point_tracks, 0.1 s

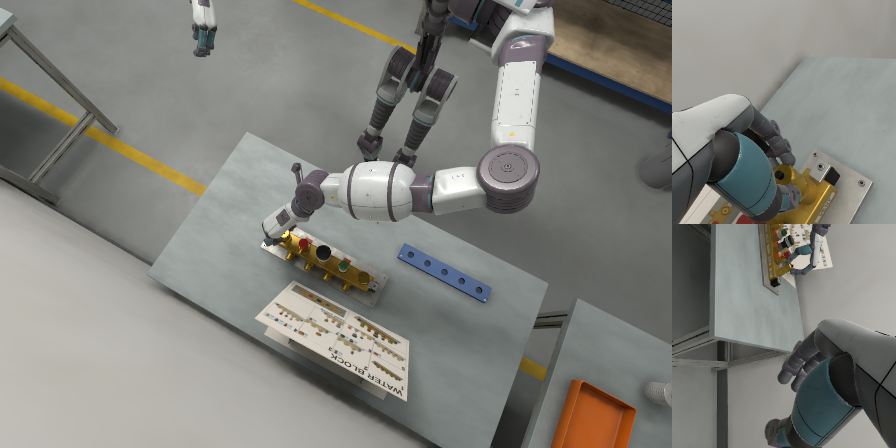R -438 -580 1169, -48 42 77, 35 90 -27, 48, tips 22 24 153, 30 92 155, 6 92 154. L -162 25 1129, 0 31 95, 83 -53 17, 24, tips 23 -35 153, 33 -78 154, 9 -80 155. Camera 1219, 2 -30 -95
0: (206.1, 9.4, 1.077)
1: (195.5, 33.9, 1.178)
2: (200.8, 50.1, 1.160)
3: (0.022, 0.024, 0.153)
4: (0.030, 0.092, 0.155)
5: (0.006, 0.092, 0.154)
10: (277.0, 218.7, 1.015)
11: (288.7, 227.3, 1.133)
12: (276.6, 234.8, 1.125)
13: (0.023, -0.035, 0.153)
14: (0.033, -0.078, 0.154)
15: (0.009, -0.080, 0.155)

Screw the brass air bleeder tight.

0: (205.9, 9.6, 1.077)
1: (195.4, 34.0, 1.178)
2: (200.7, 50.2, 1.160)
10: (277.4, 219.5, 1.013)
11: (287.1, 230.1, 1.129)
12: (278.1, 233.1, 1.126)
13: (0.024, -0.063, 0.144)
14: (0.032, -0.067, 0.150)
15: (0.008, -0.067, 0.149)
